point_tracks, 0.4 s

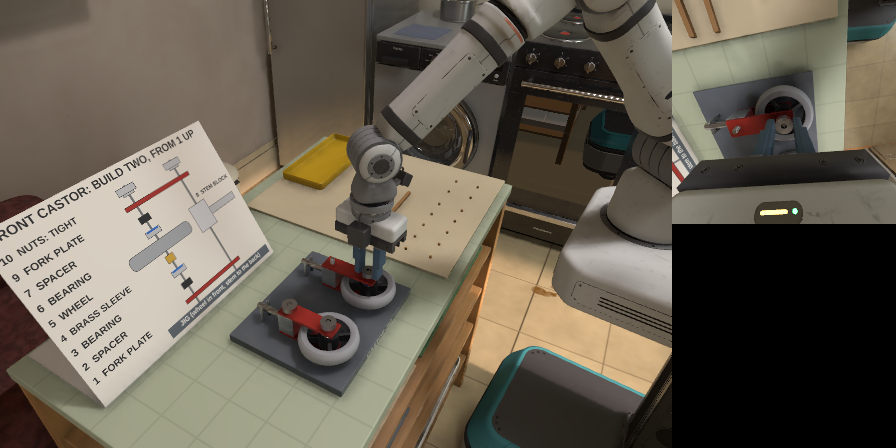R 57 77 855, 0 81 59, 82 34 -47, 25. Camera 1453, -1 -81 -59
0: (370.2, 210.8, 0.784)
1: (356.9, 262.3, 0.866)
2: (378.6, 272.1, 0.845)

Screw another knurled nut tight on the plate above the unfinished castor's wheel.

0: (370.7, 211.4, 0.785)
1: (363.1, 262.3, 0.868)
2: (373.1, 273.2, 0.844)
